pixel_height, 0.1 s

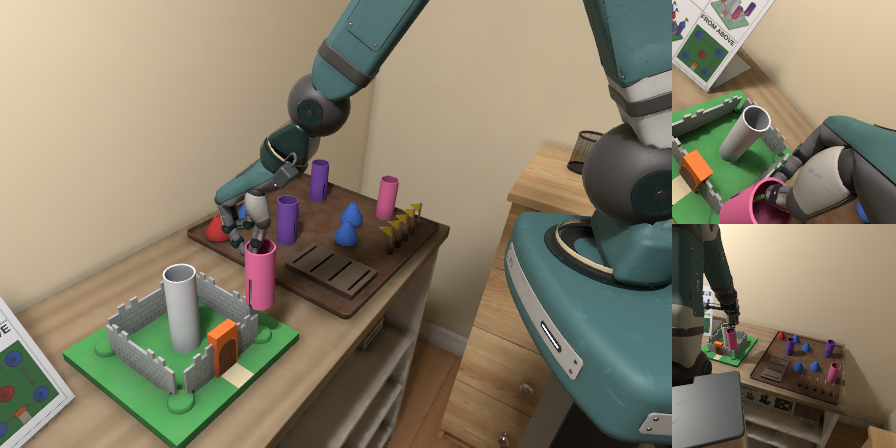R -95 379 553, 11 99 -10, -93 14 35, 0, tips 15 40 123, 16 54 125, 7 44 66. Base. Camera 557, 4 51 86, 100 -9 0

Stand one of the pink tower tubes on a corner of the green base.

R247251172500500500500t501503499i500498499m500500500 B500500500
